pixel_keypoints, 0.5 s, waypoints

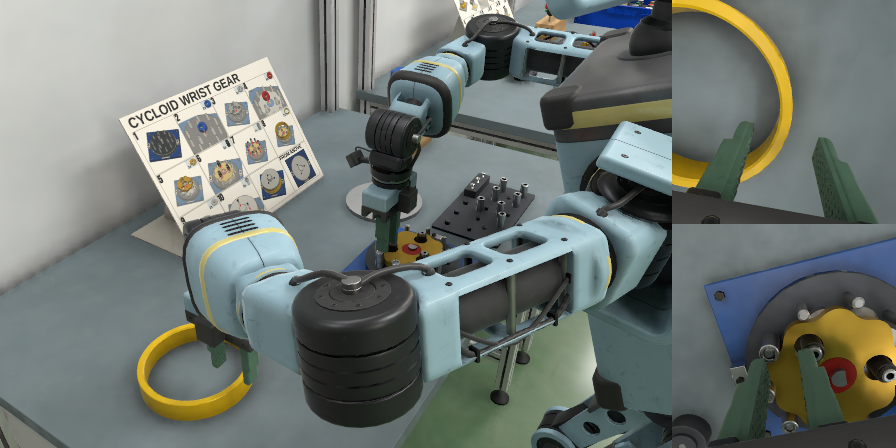R 91 29 1076, 0 84 55, 54 -46 70, 24. L -142 197 840, 0 84 55, 84 30 -46, 47. Base. Camera 688, 0 -84 -54

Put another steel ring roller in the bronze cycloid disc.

R640390582628481578636466576 L390611500 B500500500
